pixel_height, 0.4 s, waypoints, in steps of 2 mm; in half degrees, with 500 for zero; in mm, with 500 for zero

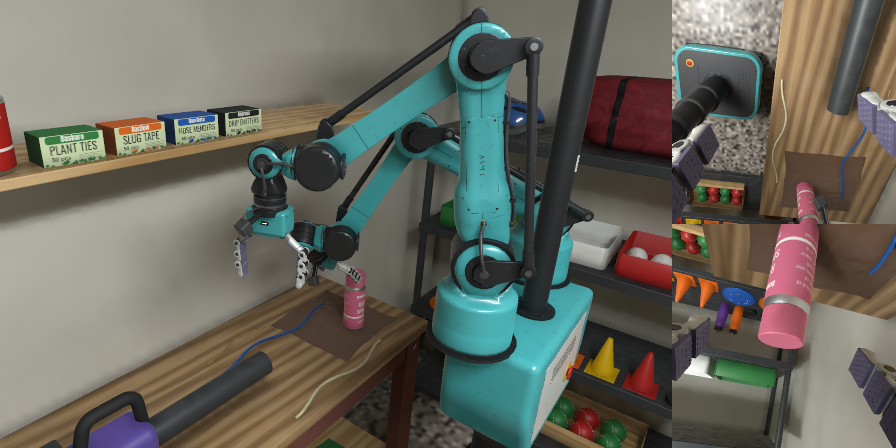R 38 689 1333, 41 70 58, -81 0 58, 116. L -117 494 917, 0 100 0, -95 0 33, 116. Camera 1800, 1 37 93, 100 -3 0

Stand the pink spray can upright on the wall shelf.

R343279540 L270280653
